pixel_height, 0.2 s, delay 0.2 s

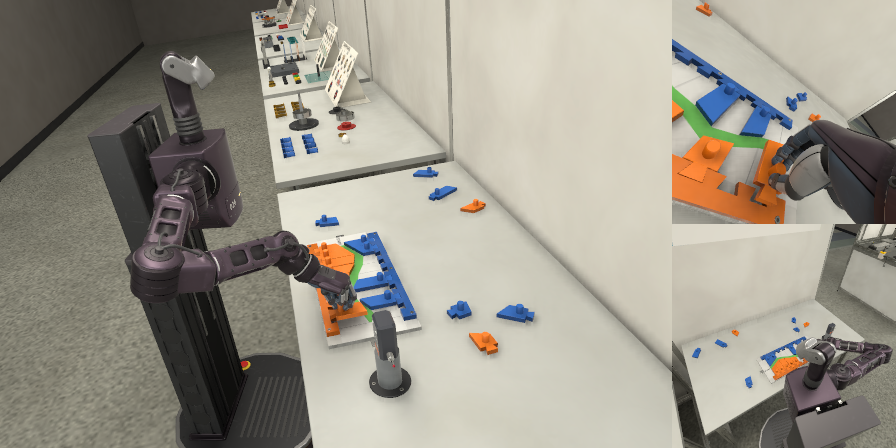R -83 722 953, 5 100 4, 100 -5 -7, 9, tips 13 27 104, 20 47 106, 5 49 105, -8 35 48, -17 33 45. Base. Camera 773, -6 47 88, 99 13 0

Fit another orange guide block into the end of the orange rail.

R341305046500499499491t502510497i498494498m500495498r500500500l501500500 B500500500
